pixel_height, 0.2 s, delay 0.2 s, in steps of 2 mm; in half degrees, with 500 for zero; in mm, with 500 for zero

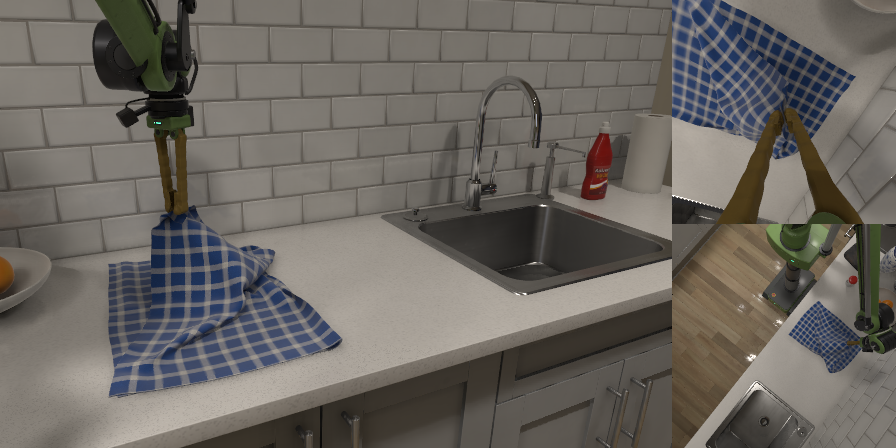R -280 286 916, 1 100 -1, -87 1 49, 2. Camera 1352, 0 33 94, 100 -1 0

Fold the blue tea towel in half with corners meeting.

R139226507500514501501
